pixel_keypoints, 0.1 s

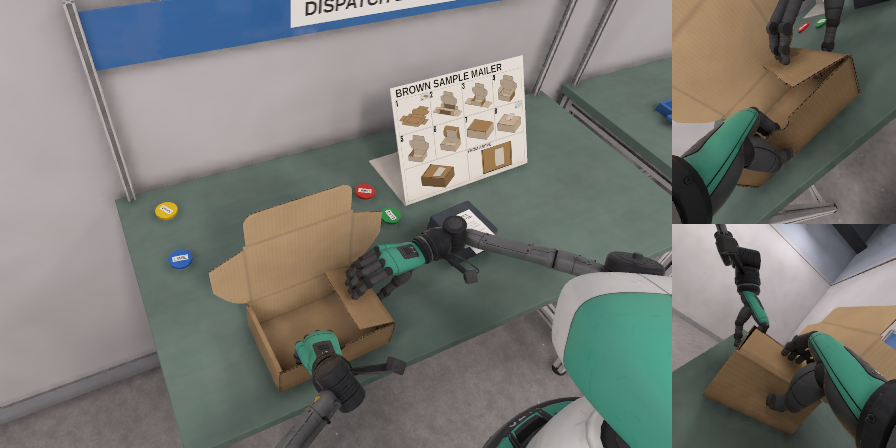R 65 144 1050, -64 70 32, -61 -22 -76, 66, tips 15 6 124, 21 88 125, 4 88 125, -12 89 122, -27 91 109. L -22 273 992, -9 59 80, 25 79 -56, 0, tips 16 -41 123, 20 -54 126, 5 -52 124, -13 -48 122, -27 -48 109. Base. Camera 1834, 7 -67 -74

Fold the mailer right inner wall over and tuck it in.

R567547500541609506514604503t500499500i500500500m500500500r500500500l500499501 L492673507489719505487705505t499469483i499525487m500506497r501502499l500499500 B500500500
